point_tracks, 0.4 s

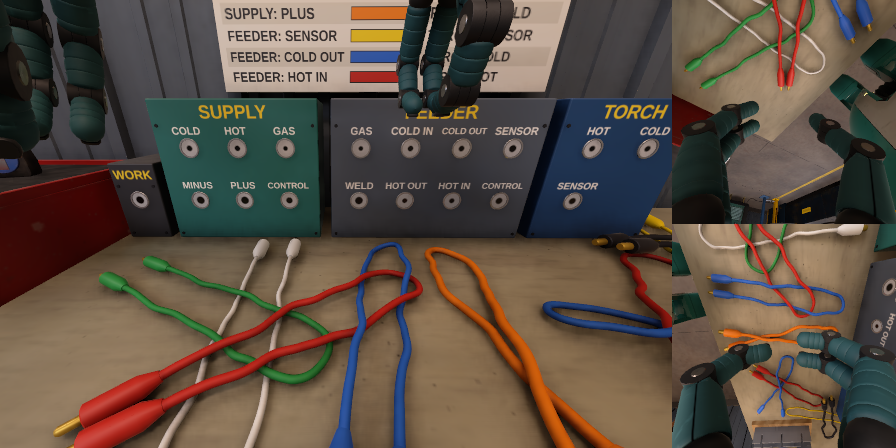R 79 -86 203, 1 92 39, 2 -39 92, 24, tips 0 -21 129, 12 20 130, -12 20 130. L -142 -53 119, -15 94 30, 54 33 -77, 55, tips 0 37 146, 12 -36 147, -12 -36 147. Base. Head 0 23. Camera 211, 0 -92 -39
0: (460.4, -93.7, 0.156)
1: (442.5, 116.0, 0.183)
2: (423.8, 116.0, 0.224)
3: (0.000, -0.021, 0.129)
4: (0.012, 0.020, 0.130)
5: (-0.012, 0.020, 0.130)
10: (-42.2, -283.6, 0.083)
11: (-4.4, 108.8, 0.090)
12: (59.0, 110.8, 0.148)
13: (0.000, 0.037, 0.146)
14: (0.012, -0.036, 0.147)
15: (-0.012, -0.036, 0.147)
base: (0.000, 0.000, 0.000)
head: (0.001, 0.398)

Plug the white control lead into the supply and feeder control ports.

0: (451.7, -64.3, 0.168)
1: (435.2, 129.3, 0.196)
2: (418.9, 126.3, 0.236)
4: (0.012, 0.019, 0.130)
5: (-0.012, 0.019, 0.130)
10: (-23.5, -225.2, 0.087)
11: (11.1, 144.6, 0.094)
12: (67.1, 132.8, 0.153)
